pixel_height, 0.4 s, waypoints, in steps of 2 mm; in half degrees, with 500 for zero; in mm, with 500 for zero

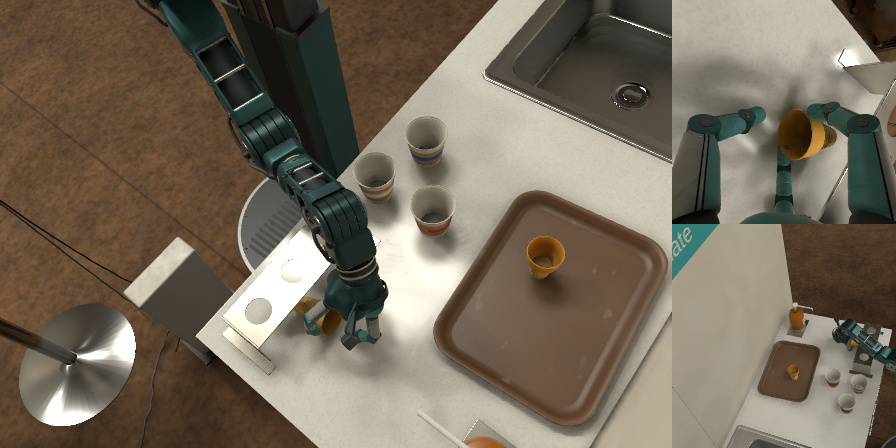R -146 890 302, -40 91 -14, -73 -22 65, 56, tips 0 -33 151, 33 19 152, -33 19 152. Camera 1830, -14 86 48, 99 17 0

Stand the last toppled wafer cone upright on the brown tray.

R352329480501500500485t500500500i494497499m506497498
